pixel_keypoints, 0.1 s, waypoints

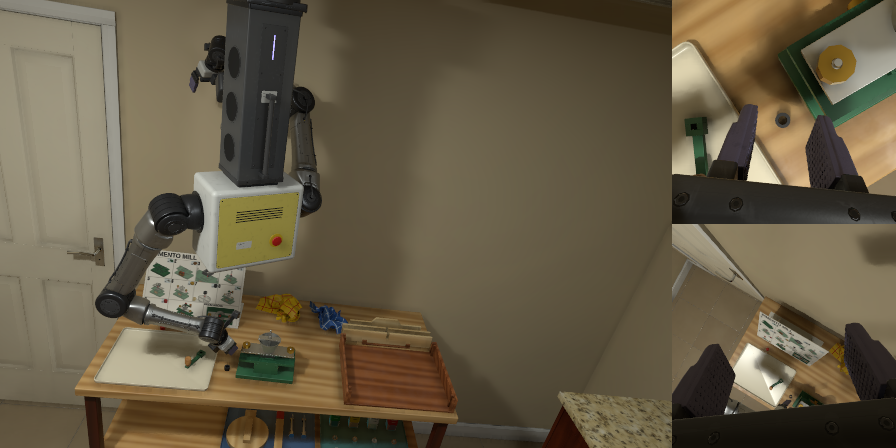R -477 -506 1671, -48 48 73, 75 -21 63, 94. L -406 460 1716, 14 54 83, 74 49 -45, 44. Base. Camera 1315, 16 -90 -42

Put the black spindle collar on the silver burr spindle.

R380257500356294500384293500 L375684497396697503384684500 B500500500
